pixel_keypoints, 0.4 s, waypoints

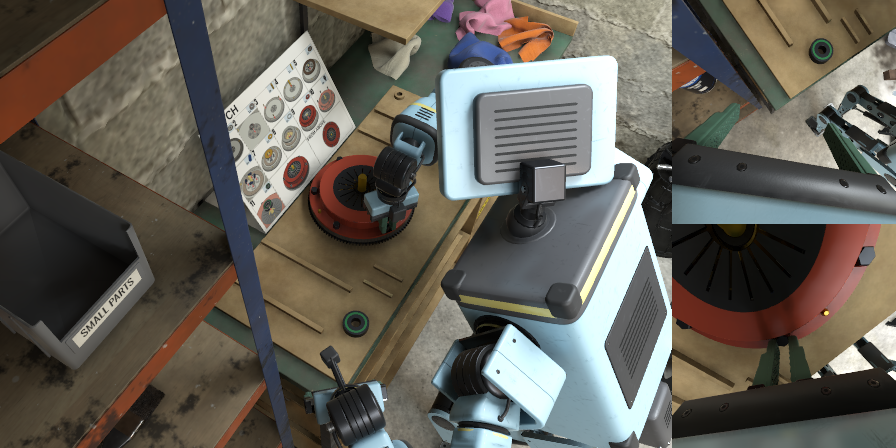R 120 4 1415, 0 57 82, 93 -31 22, 14. L 11 305 1107, -9 12 99, 98 -16 11, 110. Base. Camera 1237, 0 -57 -82

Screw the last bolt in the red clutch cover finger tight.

R553454500545501503554502497 L512766500
